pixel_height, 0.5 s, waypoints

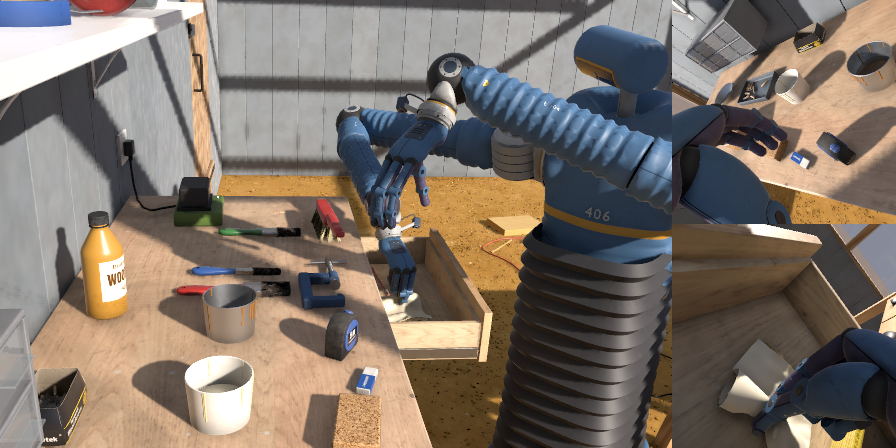R 178 711 1409, 0 100 0, 35 0 -94, 0, tips 17 28 144, 15 46 141, 6 38 69, -9 36 58. L 127 356 1042, 0 100 0, 64 0 77, 116, tips 15 27 139, 23 -111 142, 6 -111 142, -10 -112 137. Camera 742, 1 35 94, 100 -3 0

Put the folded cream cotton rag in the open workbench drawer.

R396300020501500501500t501531496i505475486m500500498r500500500 L403209386
